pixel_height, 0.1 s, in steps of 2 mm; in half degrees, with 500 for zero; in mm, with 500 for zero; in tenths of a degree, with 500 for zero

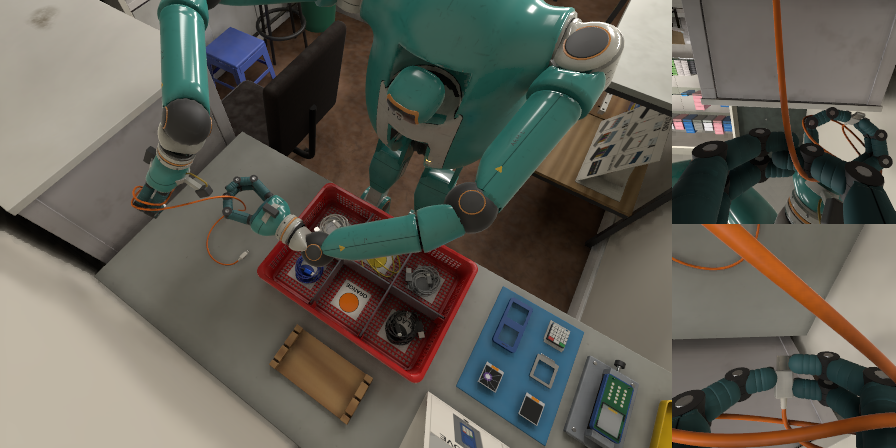R -372 604 353, -56 82 -16, -22 -33 -92, 10, tips 0 -14 129, 12 12 130, -12 13 130. L -236 611 395, -82 -14 55, -55 -1 -83, 0, tips 0 -1 125, 12 3 128, -12 3 128. Base. Camera 1620, -1 89 45, 100 1 0

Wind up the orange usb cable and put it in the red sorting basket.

R157230509464488489490t500504497i500498499m500495498 L227186505500500500500t500488491i500512492m500512492 B500500500
